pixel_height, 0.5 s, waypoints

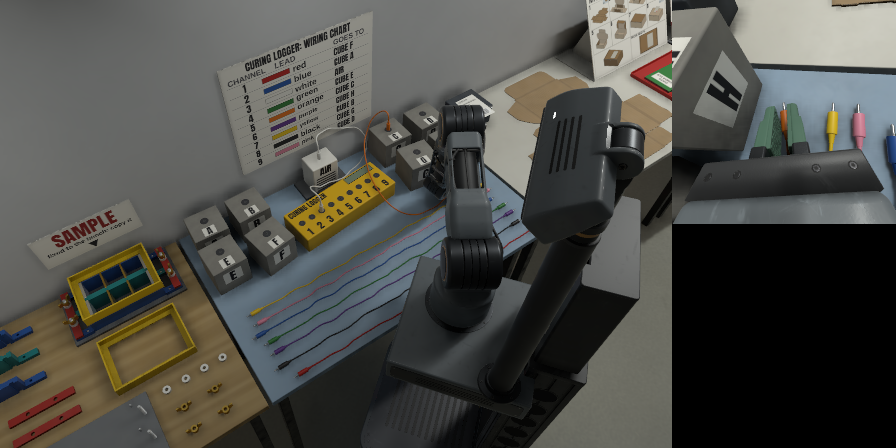R 359 1218 1150, 57 50 65, 76 0 -65, 11. Base. Camera 1242, -3 78 62, 100 4 0

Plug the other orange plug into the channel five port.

R465172035500500500489 B500500500
